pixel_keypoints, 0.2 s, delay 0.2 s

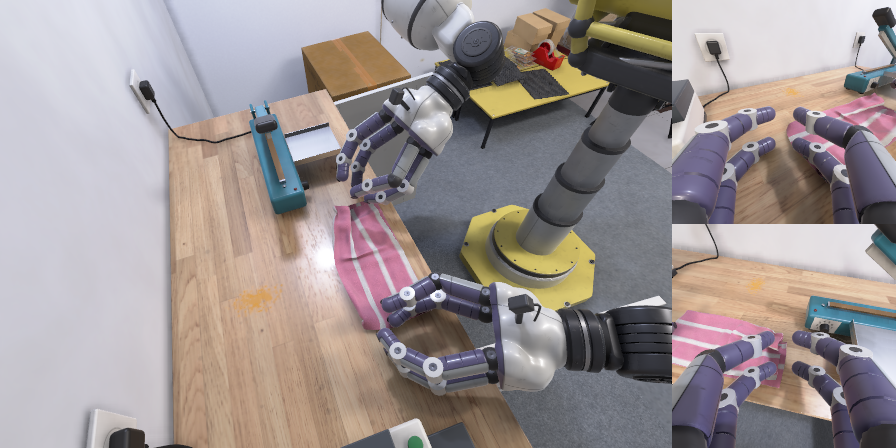R 51 -88 738, -65 69 32, -50 -71 50, 28, tips 29 -27 235, 29 26 235, -29 26 234, -29 -26 234. L 101 176 564, -93 5 36, 20 -76 61, 28, tips 29 27 234, 29 -27 235, -29 -27 235, -29 28 234. Camera 1469, -8 -60 -79

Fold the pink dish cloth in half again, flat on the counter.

R543362467530450479510432478t500499500i500502500m500502500r500498500 L634661502560632504557677499i500500500m500500500r500500501
